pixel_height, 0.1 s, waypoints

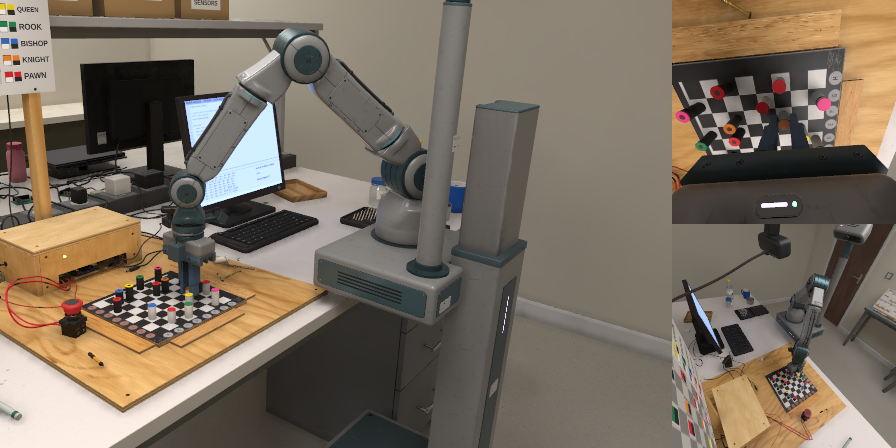R -283 582 1214, 0 100 -1, 83 0 -56, 15. Base. Camera 622, 2 33 95, 100 -6 0

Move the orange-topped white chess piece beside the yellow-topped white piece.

R188288039500500500510 B500500500
